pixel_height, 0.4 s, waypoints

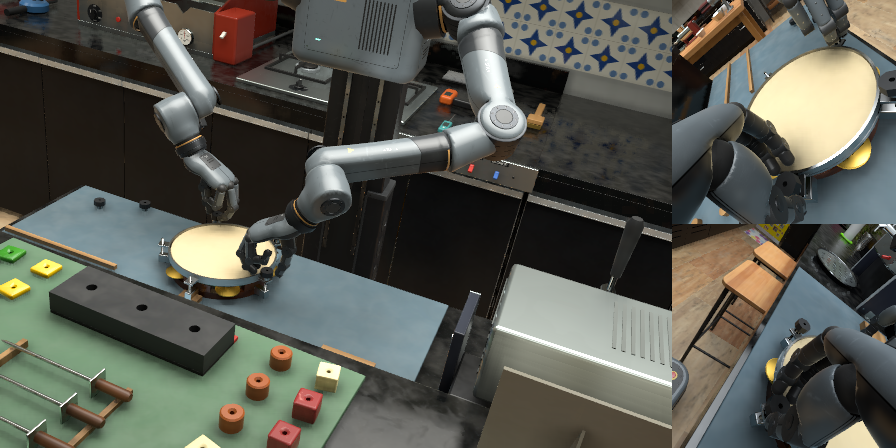R -155 734 1337, 0 100 2, 90 1 -43, 18, tips 16 29 124, 25 63 125, 6 64 124, -13 41 59. L -31 737 1141, 2 100 0, 97 -2 -23, 31, tips 17 -23 123, 26 -70 124, 6 -70 124, -13 -40 66. Base. Camera 815, 7 48 88, 99 -14 0

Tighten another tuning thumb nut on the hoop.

R218210082499562500486t501508498i500496499m500497499r500501498 L265267079499436501501t500500500i499501500m500500500r500500500 B500500500
